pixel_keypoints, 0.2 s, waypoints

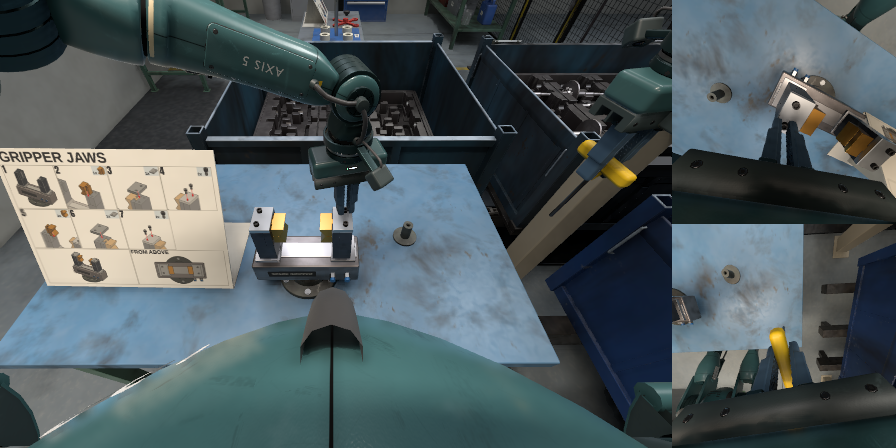R 354 -76 367, 0 63 77, 98 -14 11, 16. L 17 -32 492, 0 63 78, -97 19 -16, 8. Base. Head -1 51. Camera 567, 0 -63 -77

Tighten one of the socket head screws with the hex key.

R847275499753417502765414497 L510390500503472508514475492 B500500500 E500500
